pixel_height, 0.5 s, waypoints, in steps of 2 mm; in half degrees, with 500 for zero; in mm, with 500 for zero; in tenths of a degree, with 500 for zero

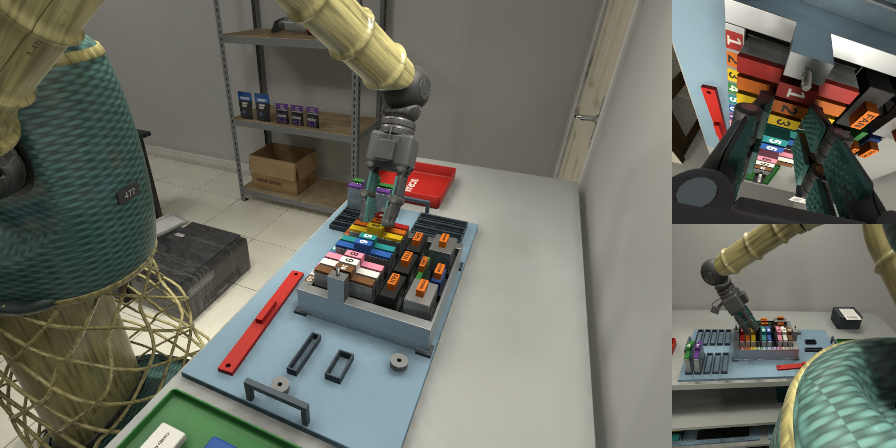R 75 370 658, -22 87 -45, 90 0 -43, 30. Base. Camera 1372, 0 51 86, 100 1 0

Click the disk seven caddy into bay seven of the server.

R378211503500499500515 B500500500
